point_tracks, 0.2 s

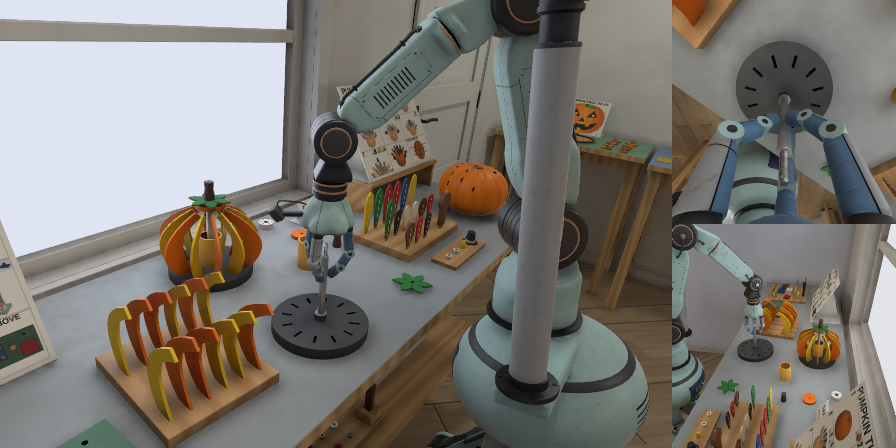R -23 88 894, -8 92 39, 37 -34 86, 12, tips 0 -14 147, 13 2 147, -10 12 146. Base. Camera 564, 8 -91 -40
0: (327.0, 210.4, 0.847)
1: (318.9, 274.4, 0.880)
2: (325.8, 266.9, 0.908)
3: (0.000, -0.014, 0.147)
4: (0.013, 0.002, 0.147)
5: (-0.010, 0.012, 0.146)
base: (0.000, 0.000, 0.000)

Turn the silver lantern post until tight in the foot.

0: (327.4, 210.6, 0.847)
1: (317.6, 276.3, 0.874)
2: (327.8, 265.4, 0.915)
3: (0.000, -0.022, 0.146)
4: (0.020, 0.011, 0.146)
5: (-0.019, 0.012, 0.147)
